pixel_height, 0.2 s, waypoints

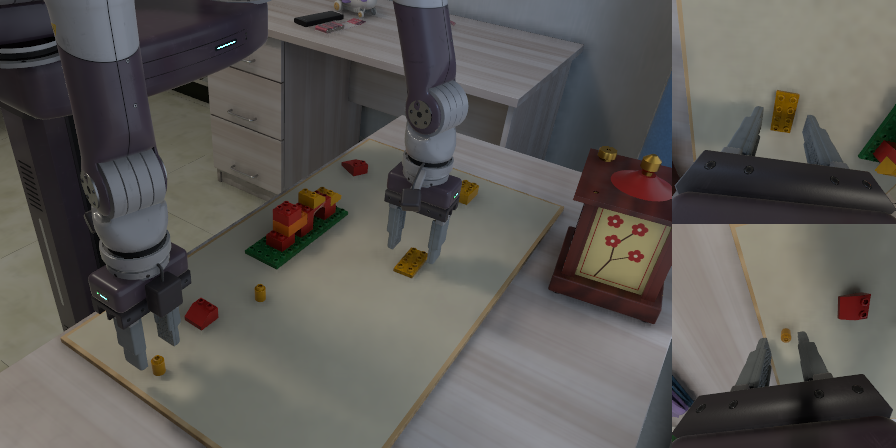R -187 526 501, 0 100 0, 57 0 82, 37. L 146 538 733, 0 100 0, -86 0 51, 54. Base. Camera 583, 3 57 82, 100 -5 0

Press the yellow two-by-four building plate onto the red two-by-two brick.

R151343057 L413245045500500500500
